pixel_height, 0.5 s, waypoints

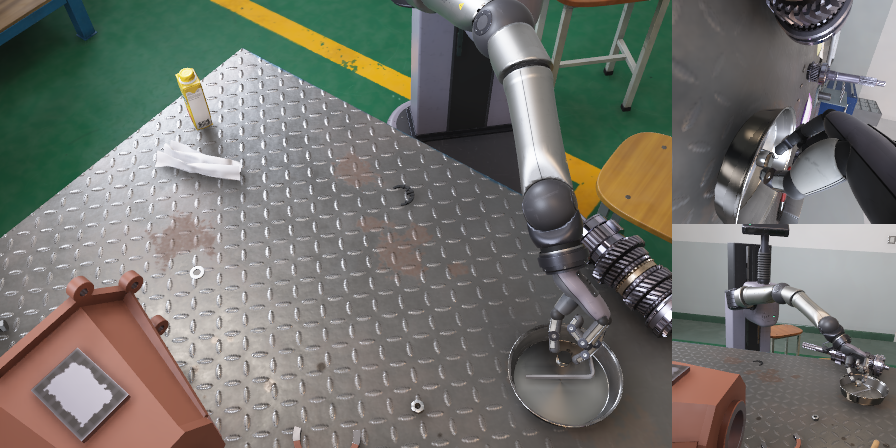R 249 884 416, -38 72 -58, 84 0 -54, 10, tips 13 23 104, 13 55 105, 6 38 53, -9 36 47. Camera 930, -6 80 59, 100 8 0

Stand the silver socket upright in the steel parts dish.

R565352041500500500490t500506499i501493499m500500500r500500500
